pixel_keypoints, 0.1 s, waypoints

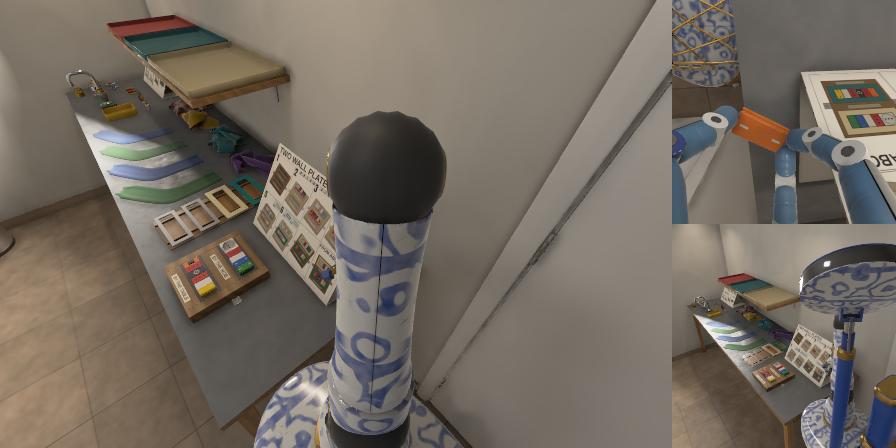R 37 150 752, -13 67 73, -14 -74 65, 32, tips 0 -51 148, 9 6 147, -8 6 147. Base. Head -39 45. Camera 743, 0 -71 -70

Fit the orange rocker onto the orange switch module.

R490543496485598496487576492t500504500i500499500m499498500 B500500500
